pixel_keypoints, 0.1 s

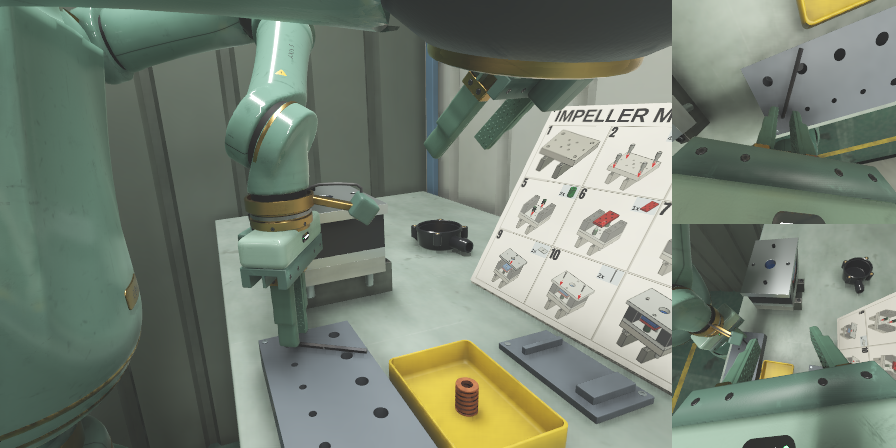R 130 -86 410, -36 55 75, 81 -21 55, 70. L -47 115 448, 7 96 28, -26 28 -92, 18. Base. Camera 287, -7 -96 -27

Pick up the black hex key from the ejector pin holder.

R718212501597378500653366501 L446508504451673509462650498 B500500500
